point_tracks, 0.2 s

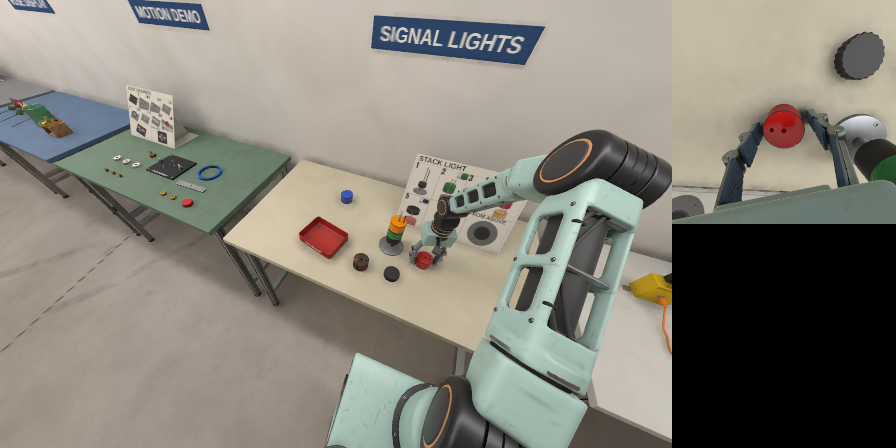R 337 135 856, 0 66 75, -99 -8 7, 77. Base. Camera 762, 0 -65 -76
0: (433.7, 239.3, 0.765)
1: (436.2, 259.3, 0.853)
2: (410.2, 257.1, 0.859)
base: (0.000, 0.000, 0.000)

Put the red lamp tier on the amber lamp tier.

0: (433.7, 239.3, 0.765)
1: (430.9, 258.9, 0.854)
2: (415.5, 257.5, 0.858)
